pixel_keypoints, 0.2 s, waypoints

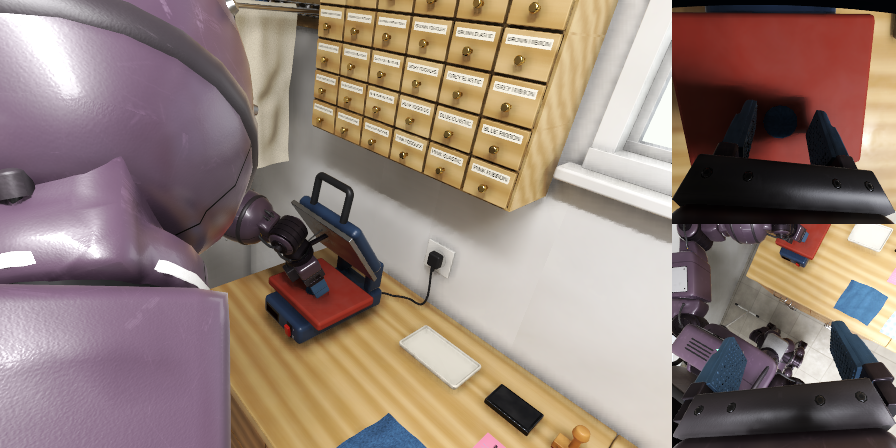R -137 -92 385, -4 42 91, 95 29 -9, 94. L -52 147 1025, 31 71 63, 47 46 -75, 56. Camera 1529, 9 -88 -47

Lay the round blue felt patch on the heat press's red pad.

R301182495297328497409377497 L451526468479588471463565471
